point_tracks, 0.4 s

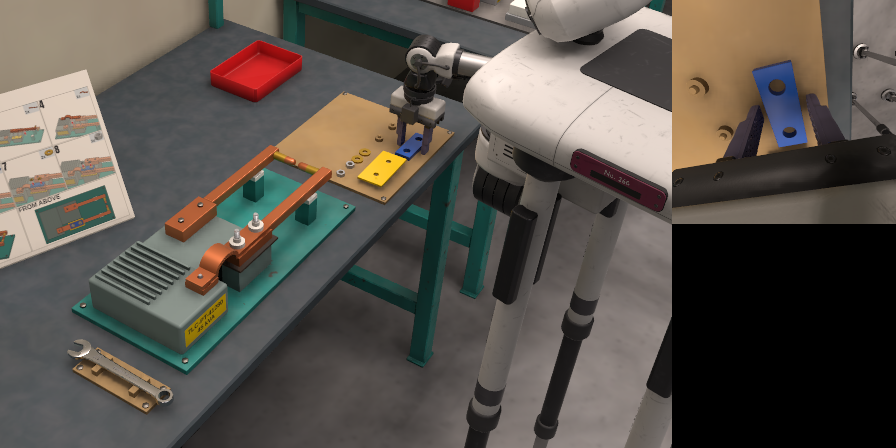R 171 -178 2085, -5 77 63, 84 37 -39, 50. Base. Camera 2044, 5 -77 -63
0: (417.6, 96.4, 2.009)
1: (398.5, 137.6, 2.098)
2: (425.9, 148.2, 2.071)
base: (0.000, 0.000, 0.000)

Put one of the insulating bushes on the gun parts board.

0: (419.4, 73.3, 1.972)
1: (401.8, 117.0, 2.059)
2: (425.7, 126.0, 2.036)
